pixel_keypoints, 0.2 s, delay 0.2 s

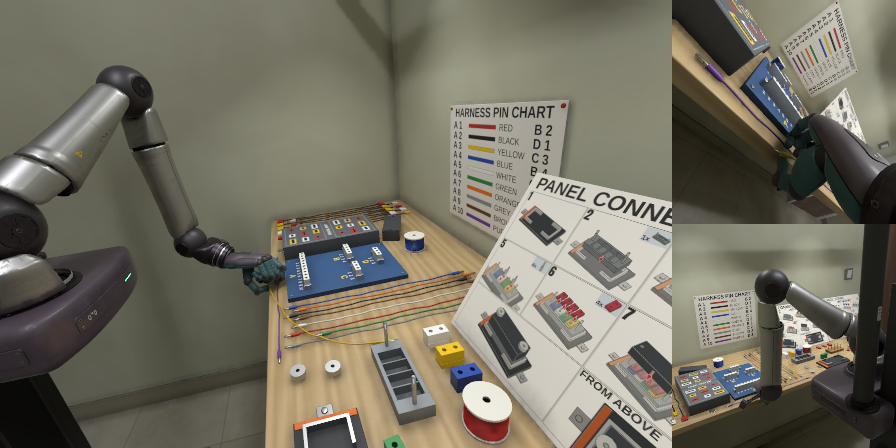R -157 167 790, 50 87 3, 87 -50 -5, 7, tips 17 32 105, 18 63 106, 6 44 70, -10 40 62, -22 40 57. Base. Camera 405, -12 -93 -35

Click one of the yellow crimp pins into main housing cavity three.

R425528482434596501441593504t501505499i501495500m500500499r500501499l501500499 B500500500
